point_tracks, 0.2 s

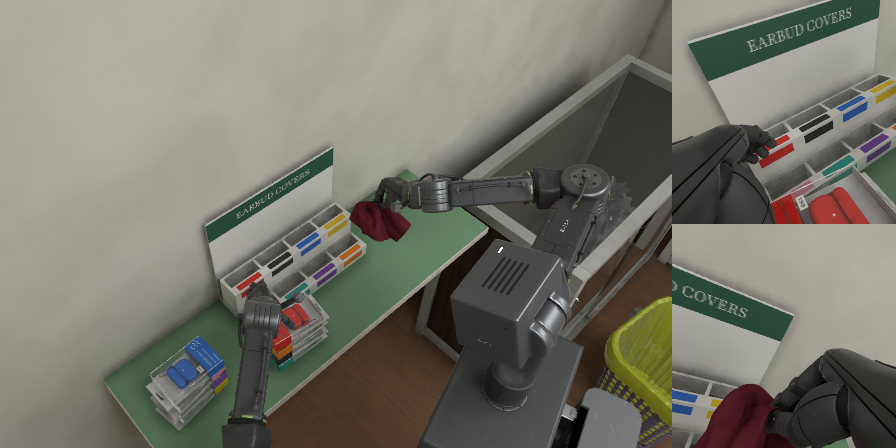R 104 -44 1467, -37 55 75, -35 -83 43, 0, tips 17 34 105, 18 46 107, 4 43 106, -9 34 100, -24 40 92. L -130 184 1370, 34 40 85, 58 62 -52, 81, tips 13 21 97, 18 -101 96, 3 -100 99, -10 -101 96, -23 -96 80. Base. Camera 2207, 3 -65 -76
0: (400.9, 174.2, 1.376)
1: (379.8, 207.9, 1.462)
2: (376.6, 201.1, 1.471)
3: (0.017, 0.034, 0.105)
4: (0.018, 0.046, 0.107)
5: (0.004, 0.043, 0.106)
6: (-0.009, 0.034, 0.100)
7: (-0.024, 0.040, 0.092)
10: (252.6, 288.9, 1.267)
11: (289.2, 321.1, 1.343)
12: (265.1, 290.0, 1.396)
13: (0.013, 0.021, 0.097)
14: (0.018, -0.101, 0.096)
15: (0.003, -0.100, 0.099)
16: (-0.010, -0.101, 0.096)
17: (-0.023, -0.096, 0.080)
base: (0.000, 0.000, 0.000)

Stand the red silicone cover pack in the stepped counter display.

0: (414.7, 162.9, 1.420)
1: (394.8, 196.1, 1.508)
2: (393.0, 189.5, 1.518)
3: (0.020, 0.075, 0.077)
4: (0.015, 0.017, 0.091)
5: (0.004, 0.029, 0.098)
6: (-0.009, 0.034, 0.099)
10: (265.8, 281.3, 1.282)
11: (293.9, 319.9, 1.356)
12: (270.5, 288.7, 1.409)
13: (0.013, 0.016, 0.099)
14: (0.018, -0.099, 0.097)
15: (0.003, -0.099, 0.099)
16: (-0.010, -0.099, 0.097)
17: (-0.024, -0.096, 0.079)
